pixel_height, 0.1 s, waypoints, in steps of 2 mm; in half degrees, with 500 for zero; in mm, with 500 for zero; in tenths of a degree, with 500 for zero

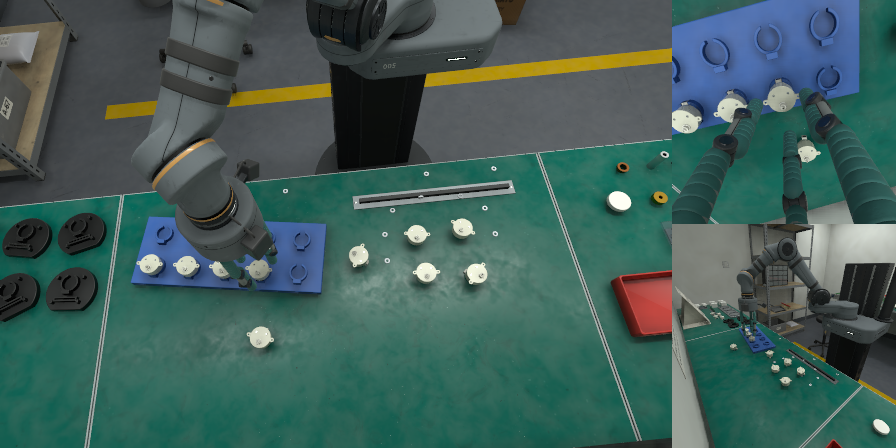R -165 649 222, 3 100 -5, 90 -1 43, 48. Base. Camera 1528, -4 91 41, 100 4 0

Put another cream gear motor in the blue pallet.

R251302443503509502500 B500501500
